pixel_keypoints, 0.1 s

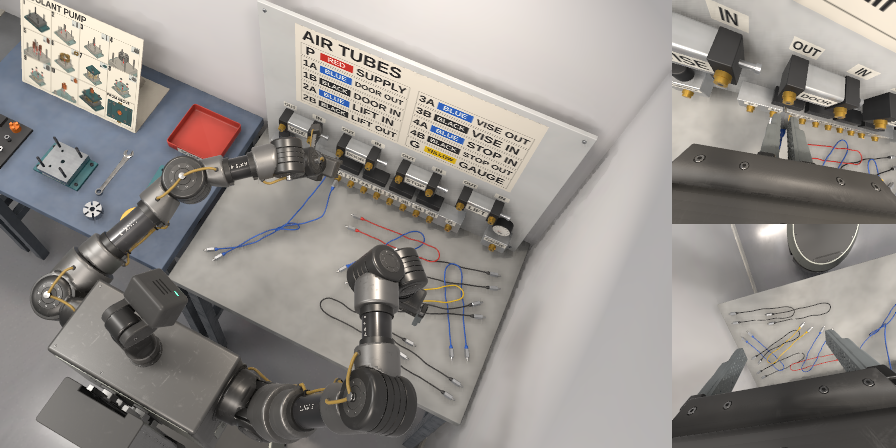R 120 182 1390, -5 44 90, -88 -44 17, 110. L -12 -167 1734, 34 -10 93, 89 35 -29, 11. Base. Camera 1692, 5 -44 -90

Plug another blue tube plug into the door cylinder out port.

R561594500 L477412500499408499492404497 B500500500
